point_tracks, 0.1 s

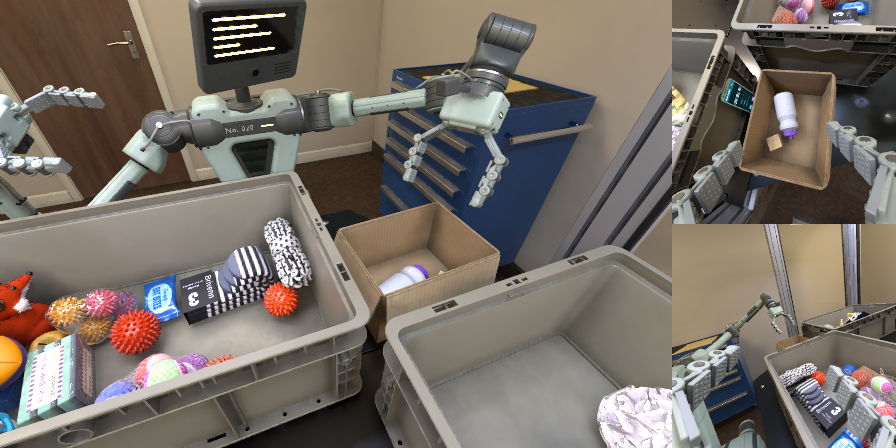R -381 -140 455, 100 5 3, -3 90 -44, 116. L 174 -54 507, -31 92 25, -69 -40 61, 113. Camera 490, -1 -78 -62
0: (1.1, 125.3, 0.451)
1: (100.1, 98.3, 0.485)
2: (63.7, 167.1, 0.425)
10: (468.2, 119.7, 0.477)
11: (405.4, 178.9, 0.547)
12: (476.4, 205.5, 0.467)

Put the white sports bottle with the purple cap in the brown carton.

done
